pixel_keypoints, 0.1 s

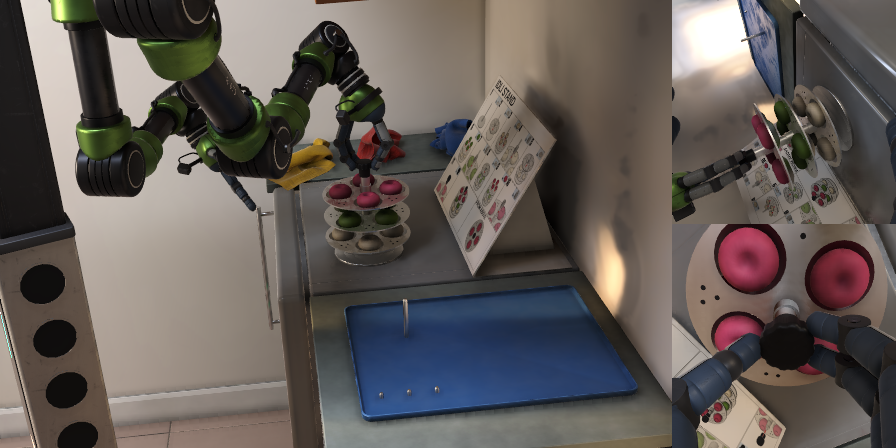R 57 -122 1803, 7 90 42, -91 -12 41, 26, tips 0 -21 146, 12 22 147, -12 21 147. L -193 -84 1901, 59 60 -54, 15 58 80, 126, tips 0 75 145, 12 -74 147, -12 -74 147. Base. Camera 1704, -7 -90 -42

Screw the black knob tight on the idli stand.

R524316500540406500516403501t500498500i500501500m500501500 L376389500414469500398404500 B500500500
